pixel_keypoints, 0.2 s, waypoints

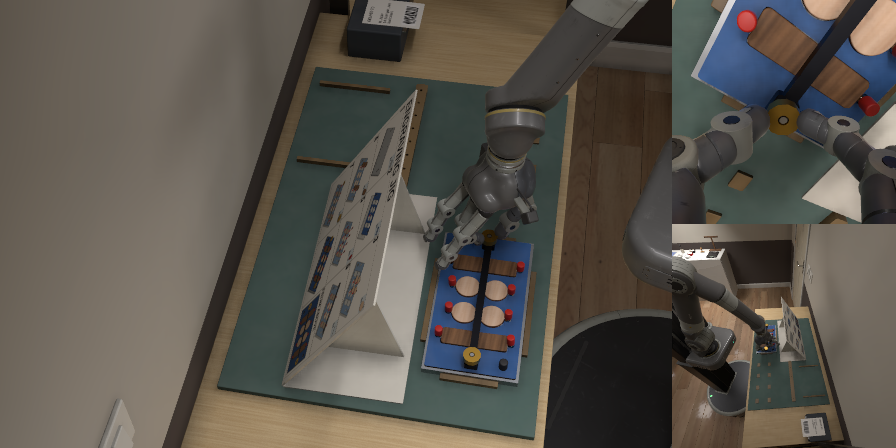R 258 13 1790, -2 64 77, -94 25 -23, 20, tips 0 -23 175, 30 99 175, 0 20 178, -30 95 176. Base. Camera 1487, -4 -62 -78

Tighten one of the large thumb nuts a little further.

R662440500657509499646514502t500520492i500500500m500470486r500500500 B500500500
